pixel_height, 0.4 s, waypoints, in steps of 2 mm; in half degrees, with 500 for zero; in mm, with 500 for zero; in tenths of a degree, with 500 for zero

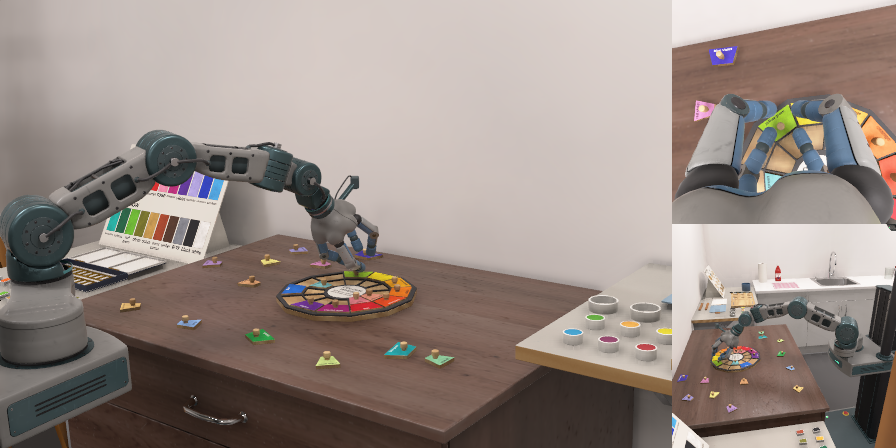R 20 591 2057, 43 77 46, 4 49 -87, 39, tips 0 -27 157, 27 0 158, 0 31 158, -28 0 158. Base. Camera 1508, -1 25 97, 100 5 0

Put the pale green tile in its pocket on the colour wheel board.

R376265465481496514501t500497500i504500500m500499499r497500500 B500500500
